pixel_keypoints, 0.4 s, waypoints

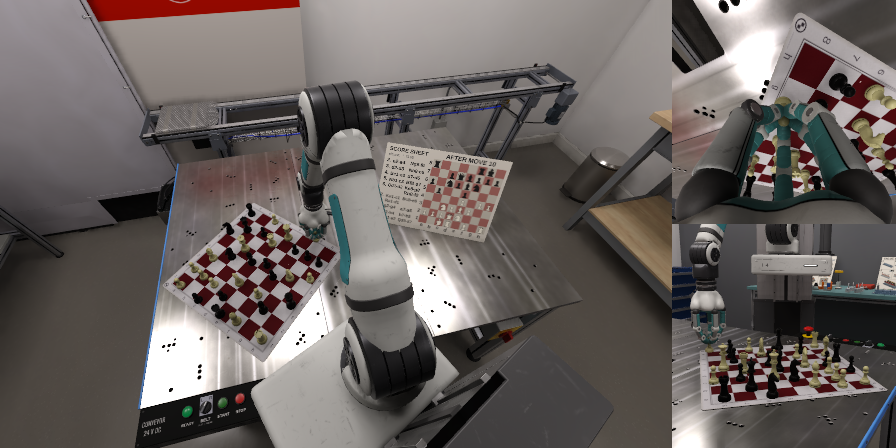R -72 32 1033, -1 62 79, -89 36 -29, 8, tips 0 -12 146, 11 -3 147, 7 10 147, -7 10 147, -12 -4 146. Base. Camera 902, 0 -62 -79

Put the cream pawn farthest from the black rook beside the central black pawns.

R452482428459515434454518436t500510494i483505490m491487490r510487490l515505491 B500500500
